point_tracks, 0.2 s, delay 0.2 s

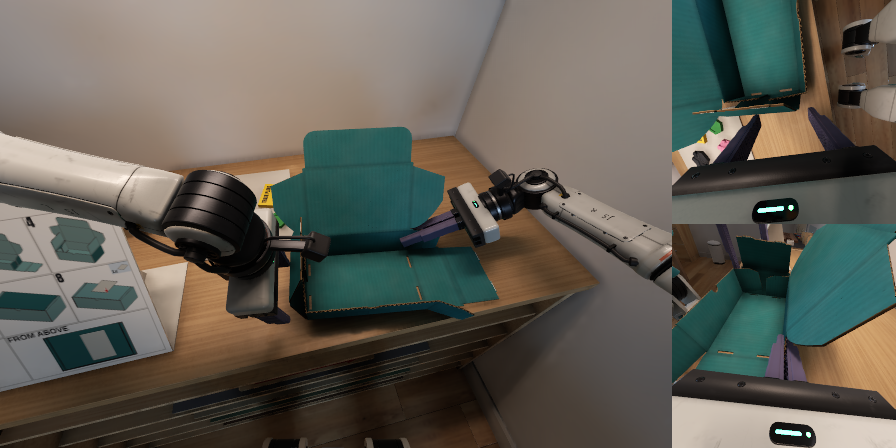R 155 32 573, -87 38 32, -8 -74 67, 3. L -95 115 453, 5 48 88, 9 87 -48, 88. Base. Head 0 49. Camera 496, 0 -66 -75
0: (460.3, 216.5, 0.534)
1: (406.3, 241.7, 0.565)
2: (403.6, 233.7, 0.580)
10: (260.3, 265.8, 0.347)
11: (280.7, 321.0, 0.427)
12: (281.3, 259.5, 0.478)
base: (0.000, 0.000, 0.000)
head: (0.001, 0.849)

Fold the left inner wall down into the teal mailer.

0: (460.1, 216.7, 0.534)
1: (405.9, 241.2, 0.567)
2: (403.6, 234.2, 0.581)
10: (285.2, 265.6, 0.346)
11: (296.7, 312.0, 0.435)
12: (292.9, 258.0, 0.474)
